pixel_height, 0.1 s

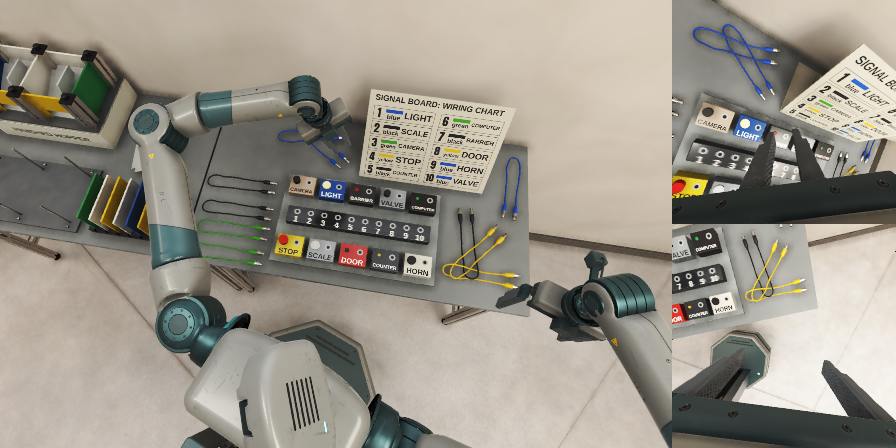R 421 828 90, 0 100 0, 87 0 -49, 128. L 13 911 577, 32 94 12, 87 -34 36, 28. Base. Camera 1157, 0 94 35, 100 0 0

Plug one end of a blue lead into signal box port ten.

R531318330500500500500 L332130235491462479500 B500500500
